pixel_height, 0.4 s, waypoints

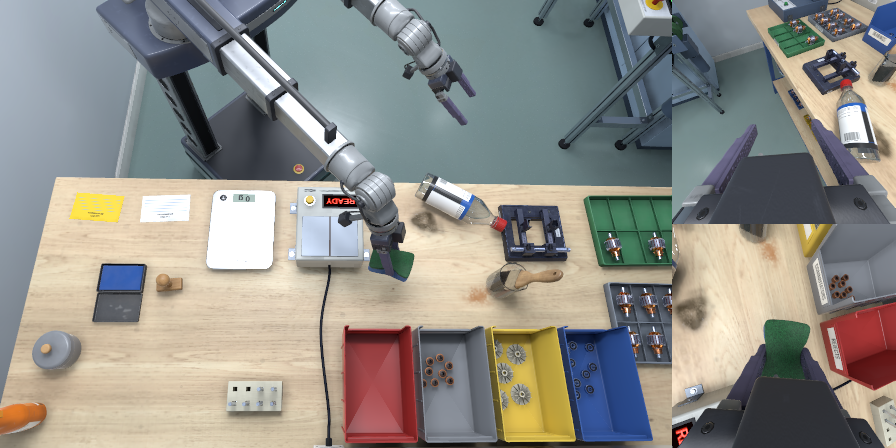R 172 970 271, 27 91 -31, -32 -22 -92, 47. L 369 915 661, 69 68 -25, -34 0 -94, 80. Camera 1104, 4 94 35, 100 -4 0

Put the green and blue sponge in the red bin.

R378293162474537493499 L466105188500500501500
